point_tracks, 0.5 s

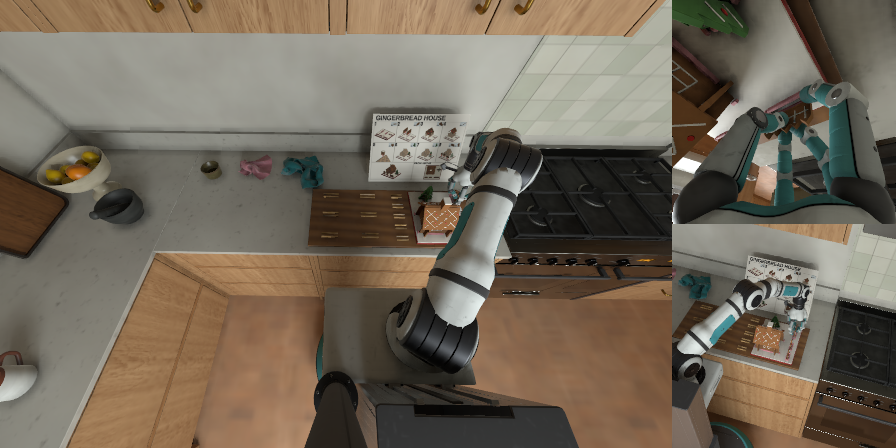R 531 -121 983, 3 66 75, 100 -1 -4, 5, tips 0 -5 144, 41 -13 147, 7 12 145, -7 12 145, -37 -12 147. Camera 851, 0 -51 -86
0: (467.2, 172.9, 0.893)
1: (453.0, 195.5, 0.984)
2: (458.9, 195.4, 0.983)
3: (0.000, -0.005, 0.144)
4: (0.041, -0.013, 0.147)
5: (0.007, 0.012, 0.145)
6: (-0.007, 0.012, 0.145)
7: (-0.037, -0.012, 0.147)

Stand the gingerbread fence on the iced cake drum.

0: (465.1, 174.6, 0.903)
1: (451.9, 196.8, 0.993)
2: (456.5, 196.7, 0.993)
3: (0.000, 0.011, 0.133)
5: (0.001, 0.000, 0.137)
6: (-0.001, 0.000, 0.137)
